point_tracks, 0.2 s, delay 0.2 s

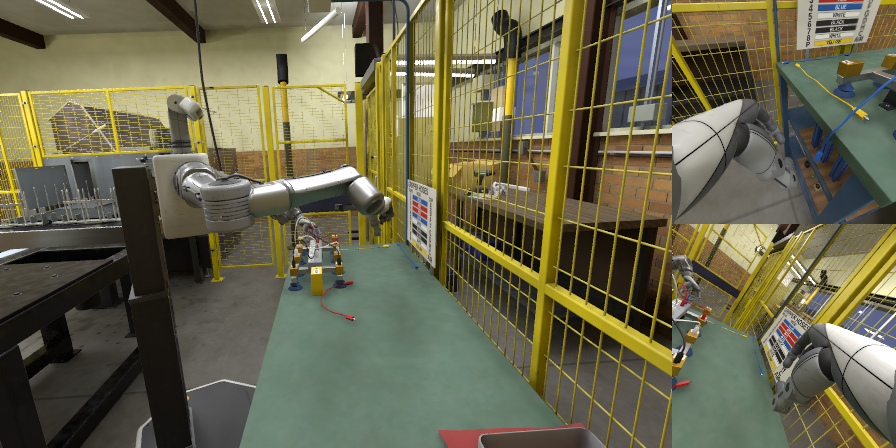R 143 12 1080, 23 75 62, 33 -66 68, 13, tips 16 31 122, 18 71 123, 7 47 80, -11 44 72. L -135 101 1906, 7 95 -32, -100 6 -3, 13, tips 16 -30 122, 18 -71 123, 7 -47 81, -11 -44 72. Base. Camera 1369, -4 -97 -22
0: (373.9, 196.5, 1.006)
1: (378.6, 230.1, 1.069)
2: (381.0, 223.3, 1.091)
3: (0.016, 0.031, 0.122)
4: (0.018, 0.071, 0.123)
5: (0.007, 0.047, 0.080)
6: (-0.011, 0.044, 0.072)
10: (309.9, 220.8, 1.944)
11: (308.0, 241.2, 1.905)
12: (313.8, 240.8, 1.906)
13: (0.016, -0.030, 0.122)
14: (0.018, -0.071, 0.123)
15: (0.007, -0.047, 0.081)
16: (-0.011, -0.044, 0.072)
base: (0.000, 0.000, 0.000)

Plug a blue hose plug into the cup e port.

0: (373.9, 196.6, 1.006)
1: (378.6, 230.2, 1.069)
2: (381.0, 223.4, 1.091)
3: (0.017, 0.030, 0.122)
6: (-0.011, 0.044, 0.071)
10: (311.9, 230.0, 1.951)
11: (309.9, 250.5, 1.914)
12: (315.7, 250.2, 1.915)
14: (0.018, -0.071, 0.124)
16: (-0.011, -0.043, 0.071)
